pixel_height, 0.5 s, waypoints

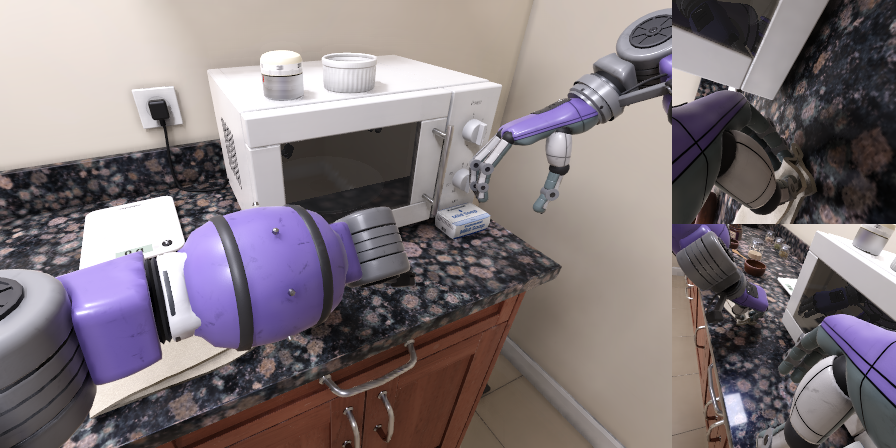R 240 238 415, -15 96 -23, -96 -9 25, 59, tips 15 9 124, 21 84 125, 4 84 126, -13 84 122. L -85 393 352, -45 88 -15, 42 6 -91, 12, tips 15 -38 121, 20 -63 124, 4 -67 124, -13 -65 121. Camera 411, 0 56 83, 100 0 0

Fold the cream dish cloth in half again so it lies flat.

R510196172500500500501t500501500i500499500m500500500r500500500 L277311014499500500512t499511504i500495502m500500501r500497500
